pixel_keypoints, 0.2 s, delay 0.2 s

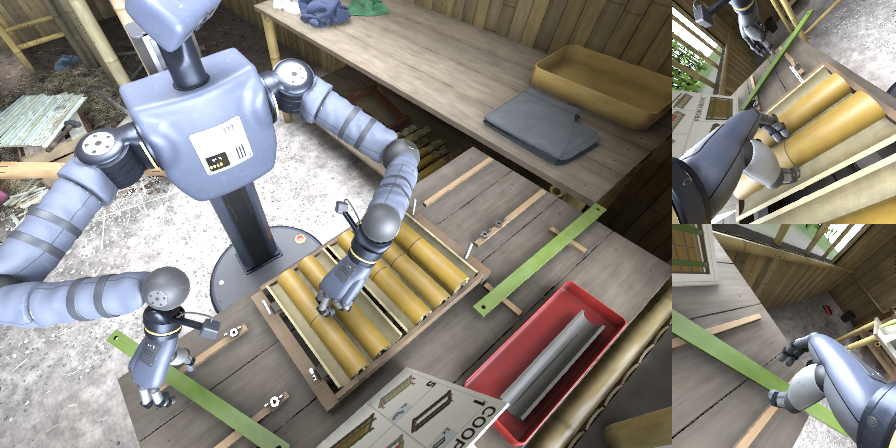R -307 308 683, 7 61 79, -46 72 -52, 47, tips 15 16 124, 23 78 125, 6 78 125, -10 40 66, -22 39 60. L 10 166 771, 9 64 77, 80 -51 33, 49, tips 16 -14 125, 24 -79 125, 6 -78 125, -10 -41 58, -22 -41 52. Base. Camera 1552, -7 -62 -79

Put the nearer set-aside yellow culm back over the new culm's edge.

R318709521356716514337757523t500506499i500497500m500497499r500500500l500500500 L499558482518588486491618483t500501500i500498500m500496500r500500501l501500501 B500500500
